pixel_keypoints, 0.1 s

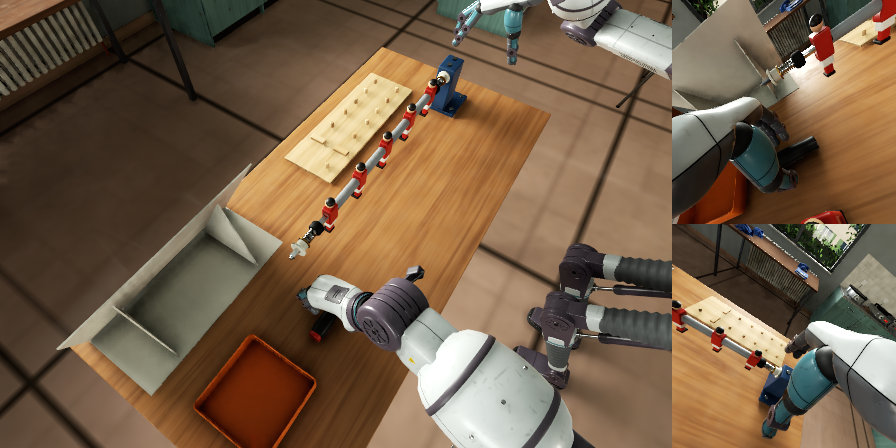R 367 -434 938, -1 54 84, -82 -48 30, 119, tips 21 -14 152, 30 130 154, 6 130 155. L -5 185 794, -1 54 84, 85 44 -27, 56, tips 22 -20 153, 33 -96 154, 9 -96 154. Camera 1619, 1 -54 -84

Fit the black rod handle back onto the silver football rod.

R665161500 L497604528510649526484624523t499497500i500505500m500505500
